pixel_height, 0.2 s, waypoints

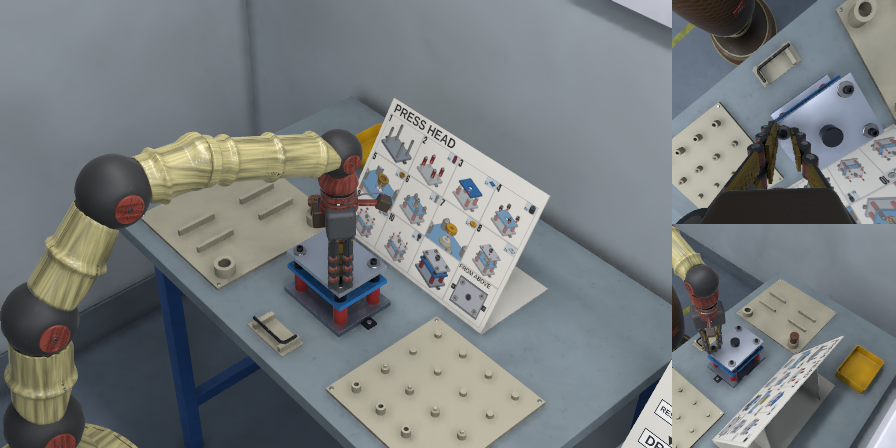R -10 1343 1421, 0 100 0, -11 0 99, 21. Base. Camera 1470, -1 65 76, 100 1 0

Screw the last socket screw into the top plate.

R338273126500477500487 B500500500
